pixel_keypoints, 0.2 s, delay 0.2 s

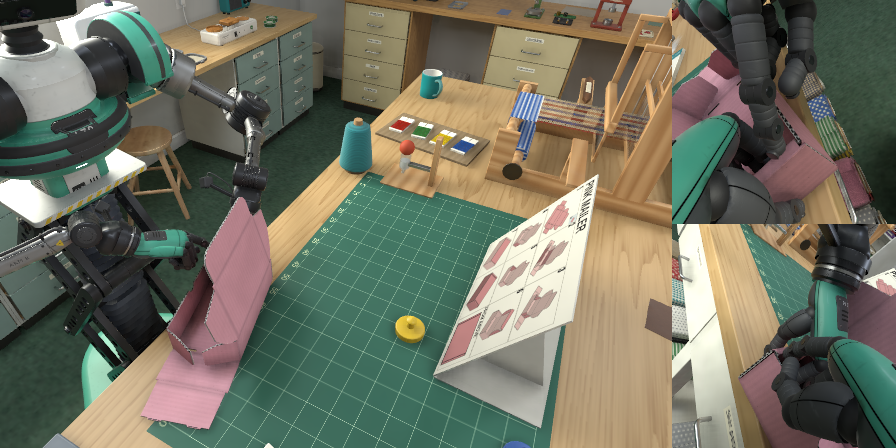R -311 96 931, 24 73 64, 87 -45 19, 0, tips 33 79 94, 28 112 121, 5 40 64, -10 38 59, -22 38 54. L -231 108 986, -1 74 67, 32 -63 71, 5, tips 15 -31 125, 19 -52 123, 4 -51 122, -12 -47 114, -27 -68 109. Base. Camera 1615, 3 -77 -64

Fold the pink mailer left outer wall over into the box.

R328509507349574505358569505t499499500i500481505m500500500r500500499l500499500 L389513502401563505393579498t500499500i498489503m500489504r497483508l500500500
